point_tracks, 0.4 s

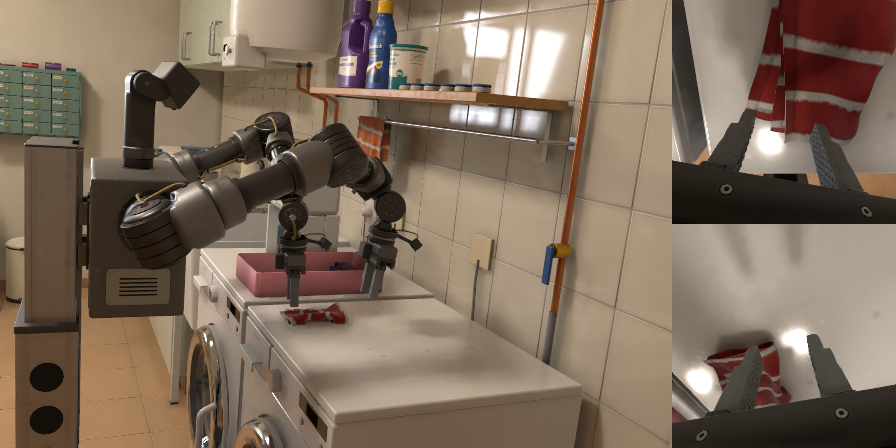R 79 159 1561, -22 97 13, 30 19 -93, 44. L -107 183 1620, -3 99 16, 19 17 -97, 53. Base. Camera 1375, 8 -98 -18
0: (379.9, 241.3, 1.546)
1: (363.7, 286.2, 1.591)
2: (373.1, 293.9, 1.531)
10: (292.4, 249.5, 1.601)
11: (293.6, 301.4, 1.585)
12: (289.8, 293.2, 1.656)
base: (0.000, 0.000, 0.000)

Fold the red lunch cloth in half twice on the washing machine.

0: (378.9, 242.0, 1.553)
1: (362.3, 286.6, 1.598)
2: (371.9, 294.4, 1.538)
10: (285.3, 248.0, 1.589)
11: (291.0, 299.7, 1.583)
12: (284.2, 291.0, 1.648)
